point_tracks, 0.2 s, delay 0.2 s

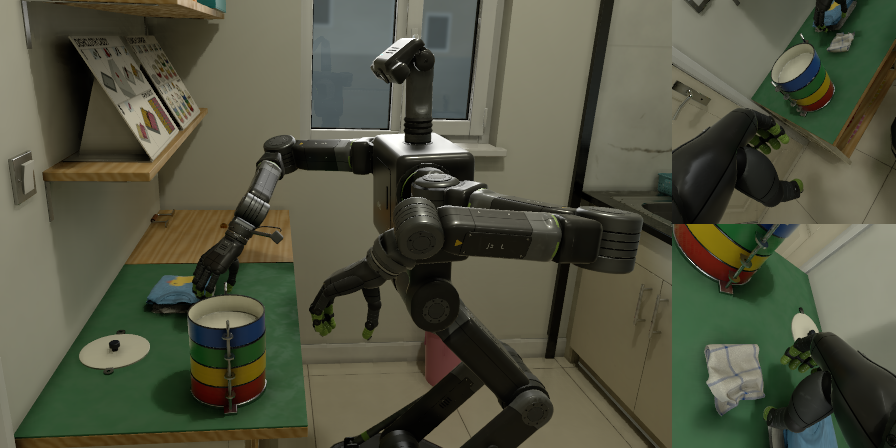R -291 172 1428, -20 89 41, -53 26 -81, 61, tips 15 10 124, 21 86 125, 4 86 125, -12 89 122, -27 87 109. L 21 170 950, -4 95 31, 92 15 -35, 50, tips 15 -15 125, 21 -79 126, 4 -80 125, -13 -79 122, -27 -82 109. Base. Camera 700, 3 -95 -31
0: (223.4, 250.1, 1.378)
1: (228.8, 286.5, 1.460)
2: (206.2, 298.0, 1.395)
3: (0.015, 0.010, 0.124)
4: (0.021, 0.086, 0.125)
5: (0.004, 0.086, 0.125)
6: (-0.012, 0.089, 0.122)
7: (-0.027, 0.087, 0.109)
10: (350.9, 258.7, 0.912)
11: (367.4, 330.8, 0.938)
12: (328.2, 321.7, 0.962)
13: (0.015, -0.015, 0.125)
14: (0.021, -0.079, 0.126)
15: (0.004, -0.080, 0.125)
16: (-0.013, -0.079, 0.122)
17: (-0.027, -0.082, 0.109)
base: (0.000, 0.000, 0.000)

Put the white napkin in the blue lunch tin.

0: (225.2, 254.5, 1.361)
1: (226.0, 294.1, 1.429)
2: (215.8, 303.4, 1.380)
3: (0.015, 0.021, 0.124)
4: (0.021, 0.072, 0.125)
5: (0.004, 0.069, 0.125)
6: (-0.012, 0.070, 0.122)
7: (-0.028, 0.076, 0.109)
10: (350.8, 258.6, 0.912)
11: (367.4, 330.7, 0.938)
12: (328.0, 321.6, 0.962)
15: (0.004, -0.079, 0.125)
16: (-0.013, -0.080, 0.122)
17: (-0.027, -0.081, 0.109)
